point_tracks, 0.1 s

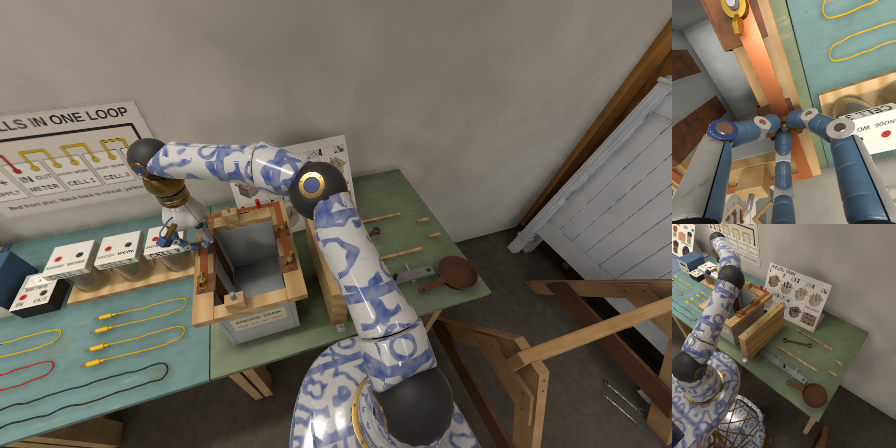R -340 47 694, 1 67 74, -85 -39 36, 11, tips 0 -13 144, 14 4 145, -12 5 144. Base. Camera 774, 0 -67 -74
0: (180.8, 208.0, 0.605)
1: (205.1, 244.1, 0.688)
2: (196.9, 239.0, 0.700)
3: (0.000, -0.013, 0.144)
4: (0.014, 0.004, 0.145)
5: (-0.012, 0.005, 0.144)
base: (0.000, 0.000, 0.000)

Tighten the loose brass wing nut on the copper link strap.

0: (181.2, 207.9, 0.606)
1: (201.6, 244.2, 0.690)
2: (200.1, 238.7, 0.702)
3: (0.000, -0.012, 0.144)
4: (0.010, 0.008, 0.144)
5: (-0.009, 0.005, 0.143)
